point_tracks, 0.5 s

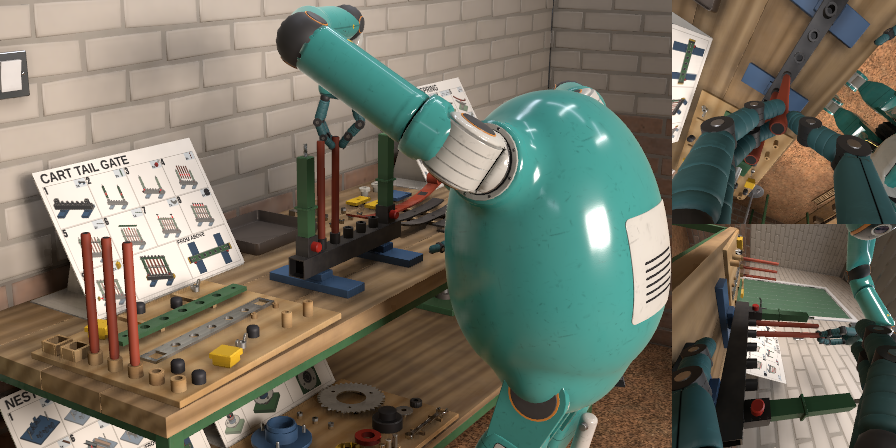R 235 -15 2076, -75 -3 -66, 28 -92 -28, 126, tips 0 -75 146, 12 74 147, -12 74 147. L 4 -167 1963, -6 96 28, 99 9 -8, 2, tips 0 10 144, 12 -7 146, -12 -11 146. Base. Camera 1523, -1 -96 -28
0: (481.7, 217.8, 2.155)
1: (434.4, 247.4, 2.097)
2: (455.5, 184.3, 2.056)
3: (0.000, -0.075, 0.146)
4: (0.012, 0.074, 0.147)
5: (-0.012, 0.074, 0.147)
10: (340.6, 80.7, 1.929)
11: (342.3, 140.5, 1.962)
12: (331.6, 139.7, 1.963)
13: (0.000, 0.010, 0.144)
14: (0.012, -0.007, 0.146)
15: (-0.012, -0.011, 0.146)
base: (0.000, 0.000, 0.000)

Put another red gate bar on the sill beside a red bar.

10: (340.5, 81.7, 1.930)
11: (341.8, 141.4, 1.964)
12: (331.9, 140.6, 1.965)
13: (0.000, -0.002, 0.138)
14: (0.012, 0.000, 0.143)
15: (-0.012, 0.002, 0.140)
